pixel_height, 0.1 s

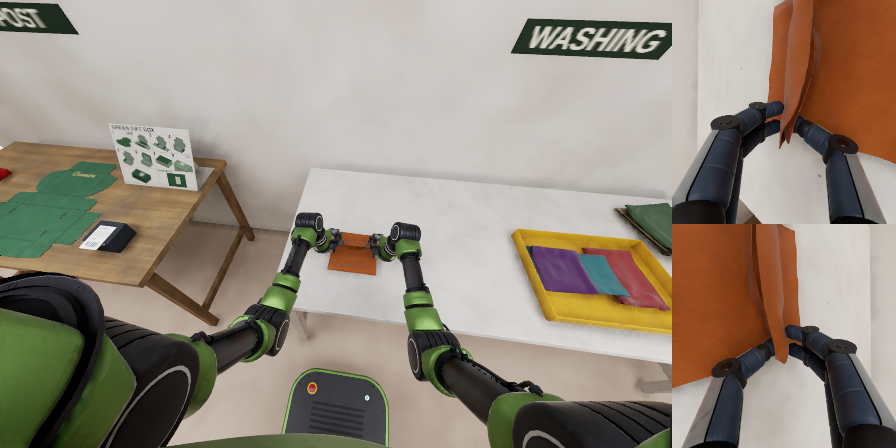R 153 813 526, -28 70 65, 10 -66 75, 1, tips 0 -9 145, 12 9 146, -12 10 146. L 5 812 547, 46 70 55, -11 66 -75, 1, tips 0 9 144, 12 -9 146, -12 -9 145. Base. Head 8 52. Camera 861, 0 79 61, 100 0 0

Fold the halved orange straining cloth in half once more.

R372242044495500501499t500504498i500497499m500497499 L337238044495500501499t500497499i500503499m500501500 B500500500
